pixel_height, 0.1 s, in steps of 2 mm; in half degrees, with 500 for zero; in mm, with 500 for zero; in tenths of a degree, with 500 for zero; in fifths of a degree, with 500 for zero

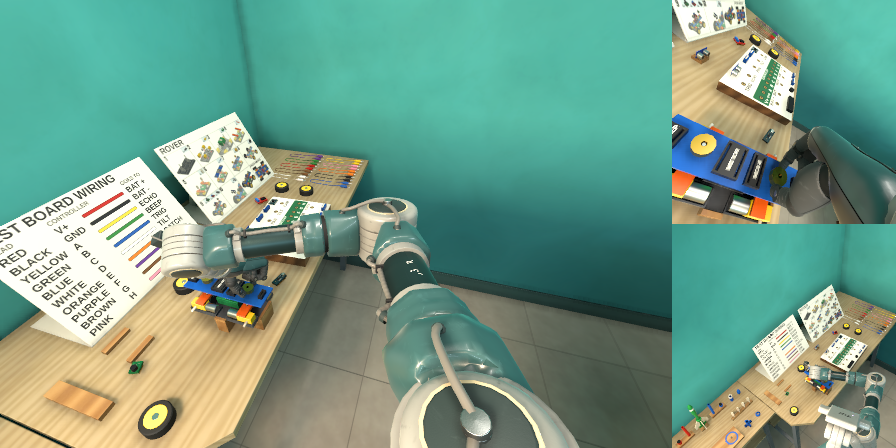R -198 504 442, 1 100 0, 45 0 89, 11, tips 15 29 125, 16 65 125, 6 45 63, -10 43 56, -22 41 51. Base. Head -53 37. Camera 1382, 0 60 80, 100 0 0

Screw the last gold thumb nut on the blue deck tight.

R246284441500464500501t500499500i500500500r500500500l500500500 B500500500 E501500
